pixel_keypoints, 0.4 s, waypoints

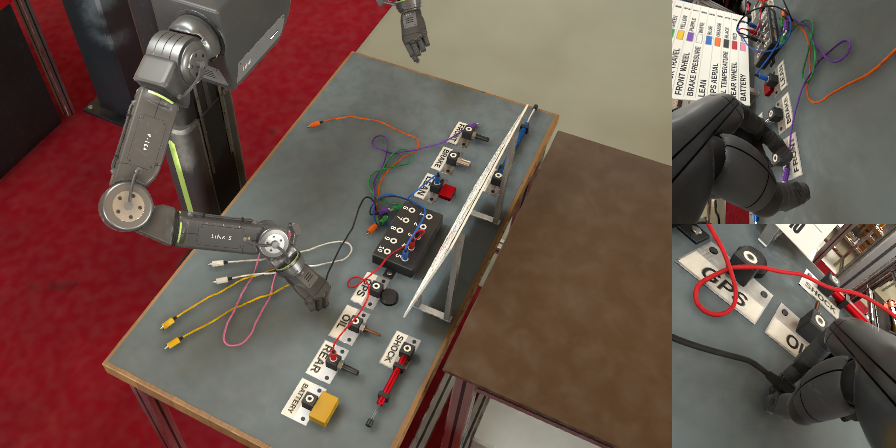R -41 170 1616, 3 63 78, 85 39 -35, 0, tips 13 33 105, 14 45 106, 5 36 62, -8 34 55, -18 33 50. L 213 -444 1934, 37 61 70, 10 -78 62, 12, tips 12 -22 105, 13 -57 105, 5 -37 62, -8 -34 55, -18 -33 50. Base. Camera 1381, -3 -63 -78

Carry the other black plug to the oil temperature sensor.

R478568501477612501484618501t500508497i501493497m500500495r500500496l500500497 L566192500580240501579254499t500500500i499499500m500500500r500500500l500500500 B500500500
